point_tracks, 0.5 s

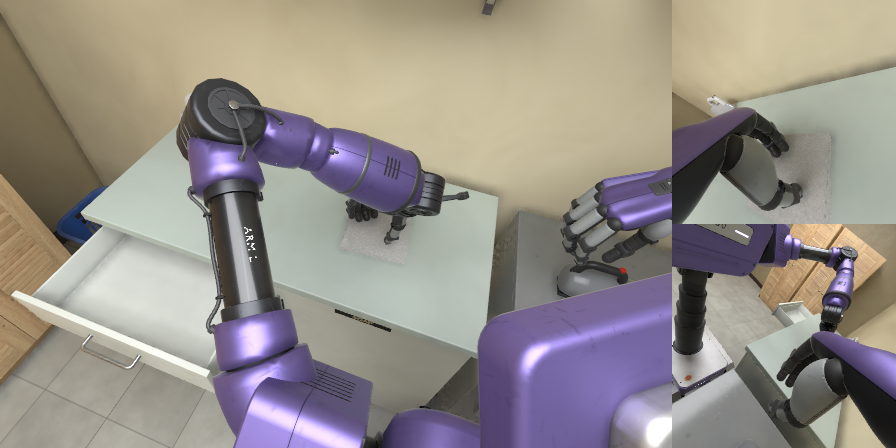R 617 73 869, -6 64 77, -100 -4 -5, 45, tips 27 46 218, 37 118 219, 7 118 219, -22 119 213, -48 122 191. L 140 4 1152, -7 63 77, 43 72 -55, 79, tips 26 -30 218, 37 -135 219, 7 -135 219, -22 -136 213, -48 -140 191. Camera 1807, 6 -64 -77
0: (629.5, 221.1, 0.777)
1: (608.6, 254.1, 0.870)
2: (581.9, 253.1, 0.867)
3: (0.027, 0.046, 0.218)
4: (0.037, 0.118, 0.219)
5: (0.007, 0.118, 0.219)
6: (-0.022, 0.119, 0.213)
7: (-0.048, 0.122, 0.191)
10: (386.1, 198.4, 1.059)
11: (387.4, 236.0, 1.125)
12: (371.8, 213.3, 1.179)
13: (0.026, -0.030, 0.218)
14: (0.037, -0.135, 0.219)
15: (0.007, -0.135, 0.219)
16: (-0.022, -0.136, 0.213)
17: (-0.048, -0.140, 0.191)

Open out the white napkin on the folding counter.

0: (629.8, 221.1, 0.777)
1: (608.9, 254.1, 0.870)
2: (582.2, 253.2, 0.867)
10: (408.9, 208.0, 1.043)
11: (409.4, 246.1, 1.107)
12: (392.3, 222.0, 1.163)
13: (0.028, -0.027, 0.218)
14: (0.036, -0.135, 0.219)
17: (-0.048, -0.139, 0.191)
